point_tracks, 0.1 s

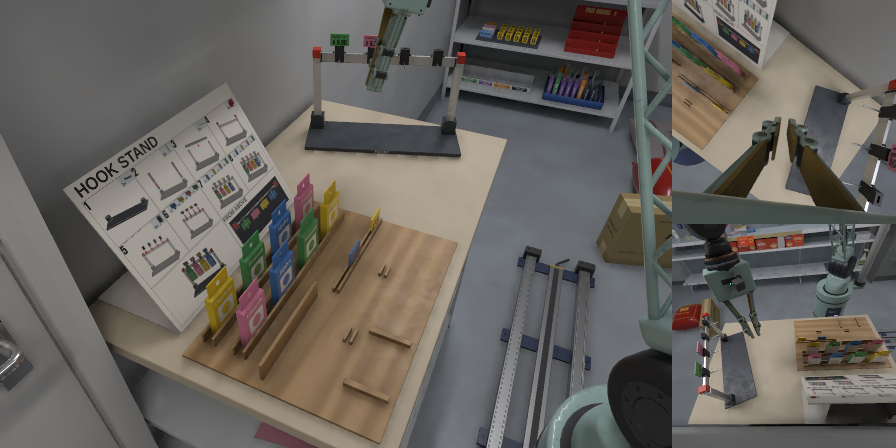R 88 -322 1050, -23 75 63, -9 -66 75, 14. Base. Camera 1529, 1 -76 -64
0: (391.0, 23.3, 0.974)
1: (375.9, 81.3, 1.037)
2: (373.6, 74.7, 1.062)
base: (0.000, 0.000, 0.000)

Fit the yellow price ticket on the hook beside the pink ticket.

0: (390.5, 44.0, 0.964)
1: (378.2, 102.8, 1.021)
2: (372.3, 96.1, 1.045)
